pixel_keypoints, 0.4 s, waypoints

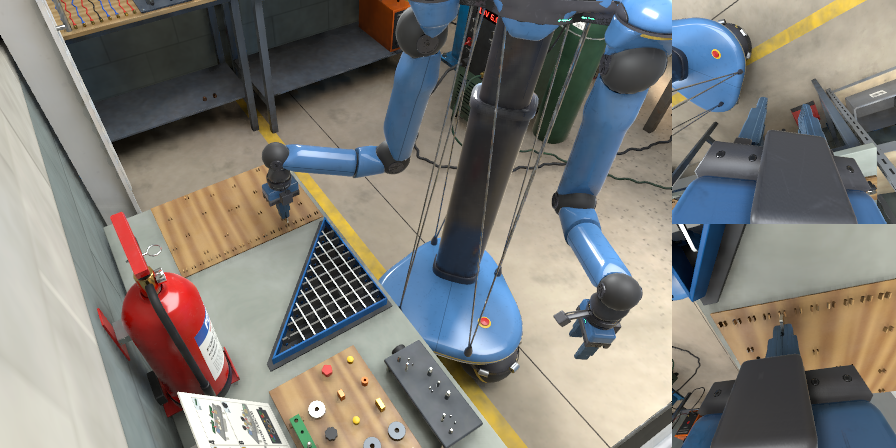R -156 -34 1491, 1 65 76, -86 39 -32, 3. L 571 281 1166, 1 65 76, -10 76 -65, 46. Base. Camera 1154, -2 -65 -76

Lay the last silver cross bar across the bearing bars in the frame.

R442432490449474490445477492 L760638500 B500500500
